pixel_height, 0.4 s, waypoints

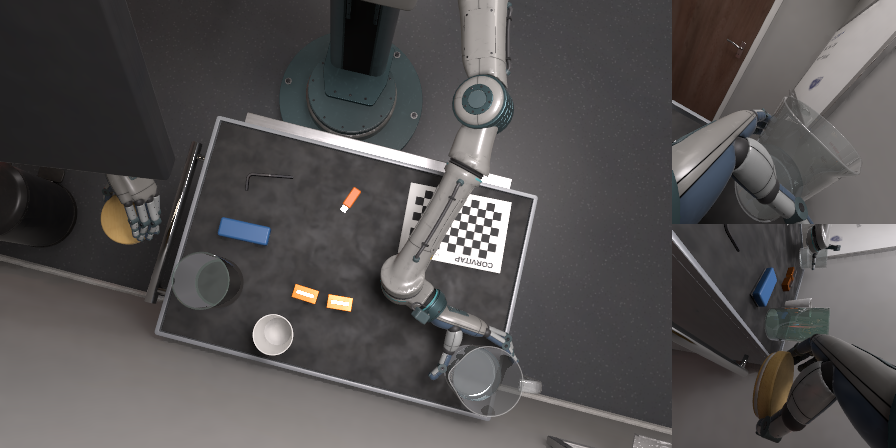R -374 1053 151, -42 70 -57, 80 0 -60, 93, tips 15 -4 123, 21 104 119, 4 103 123, -12 97 120, -28 96 101. L 267 1080 -140, 17 26 -95, -99 0 -17, 93, tips 15 30 110, 21 -122 107, 4 -124 110, -13 -124 107, -30 -118 85. Camera 1155, 1 99 12, 100 -1 0

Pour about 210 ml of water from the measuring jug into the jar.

R129212103500500500485t501547494i499475505m501481501 L476369075t500499502i500510507m500508506r500508506l501506506
